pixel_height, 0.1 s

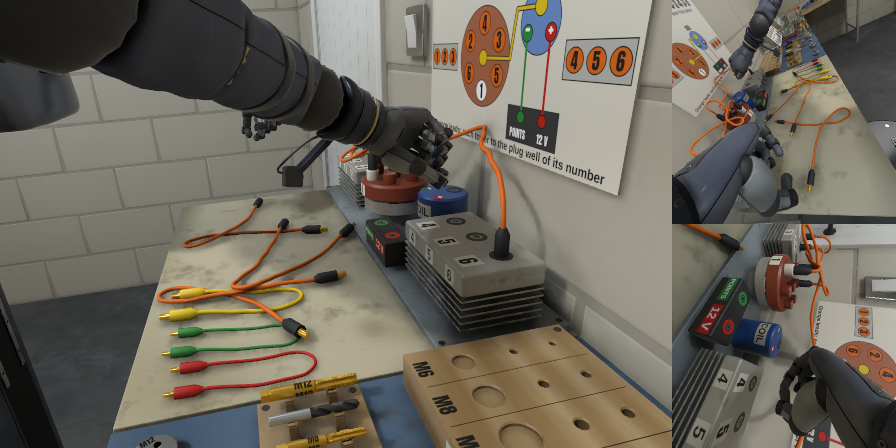R 139 179 569, 78 59 -22, 27 0 96, 0, tips 17 41 106, 19 50 108, 6 43 68, -10 40 61, -21 39 55. L -186 179 946, -15 98 -9, -54 0 84, 15, tips 17 -26 107, 17 -68 108, 7 -43 74, -10 -40 66, -22 -39 60. Base. Camera 321, -2 37 93, 100 6 0

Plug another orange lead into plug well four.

R458192127498495494500t504519487i504484487m500500497r500500498l500500499 L252140142500500500501t500500500i500500500m500500499r500500500l500500500 B500500500
